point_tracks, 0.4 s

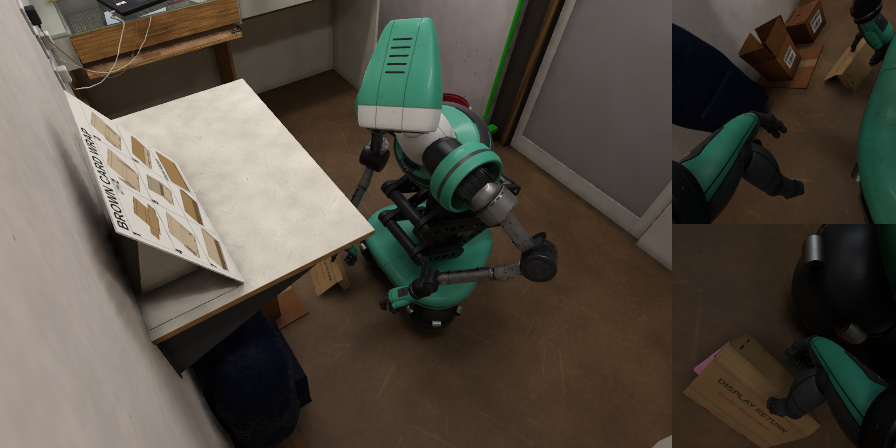R 18 160 1958, -43 72 55, 81 3 59, 60, tips 15 10 124, 21 85 125, 4 84 125, -13 85 121, -27 87 109. L 224 297 1569, 8 66 75, 99 2 -13, 79, tips 15 0 124, 24 -94 125, 6 -94 125, -10 -40 66, -22 -39 60. Base. Camera 1694, -1 -64 -77
0: (351.0, 240.0, 1.892)
1: (331.8, 258.7, 1.934)
2: (346.0, 258.4, 1.981)
3: (0.015, 0.010, 0.124)
4: (0.021, 0.085, 0.125)
5: (0.004, 0.084, 0.125)
6: (-0.013, 0.085, 0.121)
7: (-0.027, 0.087, 0.109)
10: (397.9, 287.2, 1.479)
11: (411.1, 306.0, 1.562)
12: (383.3, 304.8, 1.575)
13: (0.015, 0.000, 0.124)
14: (0.024, -0.094, 0.125)
15: (0.006, -0.094, 0.125)
16: (-0.010, -0.040, 0.066)
17: (-0.022, -0.039, 0.060)
base: (0.000, 0.000, 0.000)

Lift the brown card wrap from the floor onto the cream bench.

0: (348.9, 239.1, 1.893)
1: (328.8, 257.6, 1.935)
2: (345.4, 257.0, 1.989)
3: (0.015, 0.001, 0.124)
4: (0.021, 0.093, 0.125)
5: (0.004, 0.093, 0.125)
6: (-0.013, 0.093, 0.121)
7: (-0.027, 0.095, 0.107)
10: (398.0, 287.3, 1.479)
11: (411.1, 306.0, 1.562)
12: (383.3, 304.9, 1.575)
13: (0.015, 0.001, 0.124)
17: (-0.021, -0.039, 0.060)
